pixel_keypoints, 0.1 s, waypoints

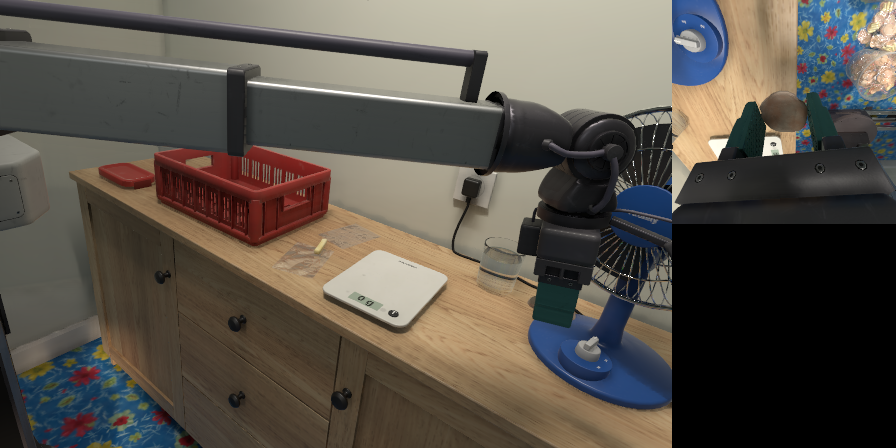R 256 91 486, 0 94 35, -49 31 -82, 47. Base. Camera 427, 10 -91 -40

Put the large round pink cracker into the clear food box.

R678483388675633373640659405
